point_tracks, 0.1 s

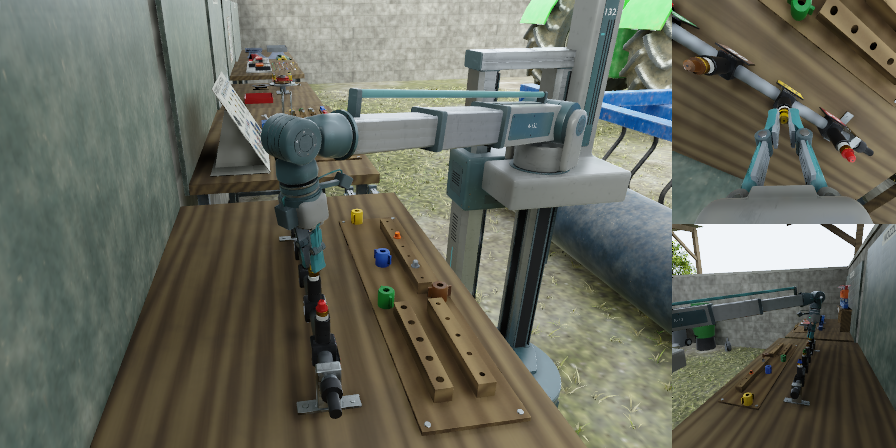R -41 64 838, 12 85 50, 69 29 -66, 11. Camera 568, -1 -91 -41
0: (301.3, 199.8, 0.777)
1: (306.4, 256.4, 0.848)
2: (318.0, 262.5, 0.828)

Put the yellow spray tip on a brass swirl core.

0: (301.3, 199.8, 0.777)
1: (304.0, 255.1, 0.853)
2: (320.6, 263.8, 0.823)
